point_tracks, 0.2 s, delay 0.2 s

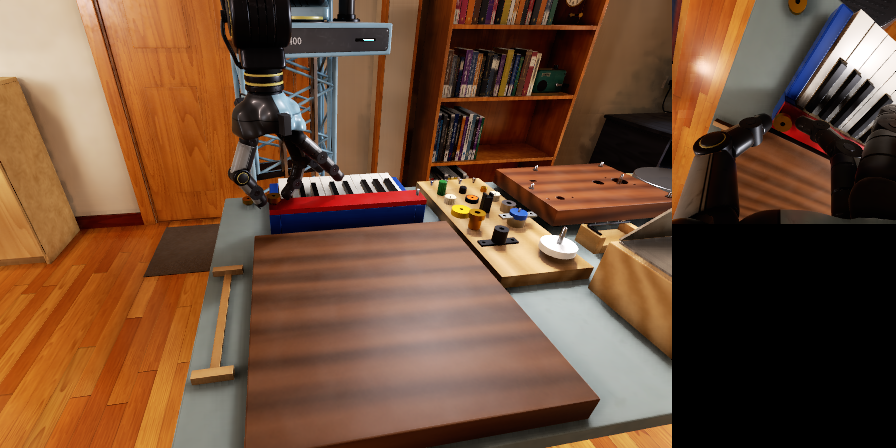R -114 -59 651, -1 86 51, 80 -30 52, 31, tips 0 -28 175, 30 123 159, 0 26 178, -30 125 157. Camera 337, 1 -86 -51
0: (267.2, 125.3, 0.590)
1: (260.4, 194.4, 0.638)
2: (284.9, 187.3, 0.664)
3: (0.000, -0.028, 0.175)
4: (0.030, 0.123, 0.159)
5: (0.000, 0.026, 0.178)
6: (-0.030, 0.125, 0.157)

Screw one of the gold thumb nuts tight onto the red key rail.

0: (267.1, 125.2, 0.590)
1: (270.1, 197.0, 0.629)
2: (275.7, 185.0, 0.673)
3: (0.000, -0.028, 0.176)
4: (0.030, 0.125, 0.156)
